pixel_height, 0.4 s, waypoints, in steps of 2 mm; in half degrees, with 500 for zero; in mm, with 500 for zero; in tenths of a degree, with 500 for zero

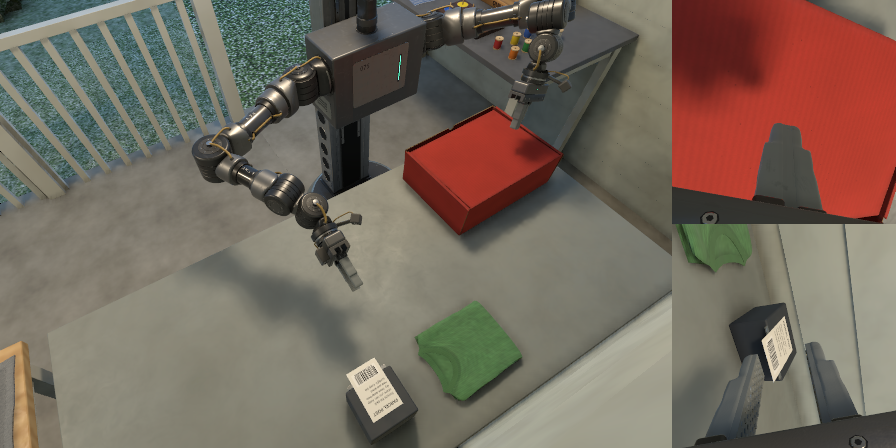R 6 831 412, 50 30 -82, 15 -95 -26, 33. L 488 794 897, -19 90 -39, -79 -38 -49, 0. Base. Camera 1777, -4 82 58, 100 5 0

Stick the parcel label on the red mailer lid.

R346322451484504492499 L515124491 B500500500
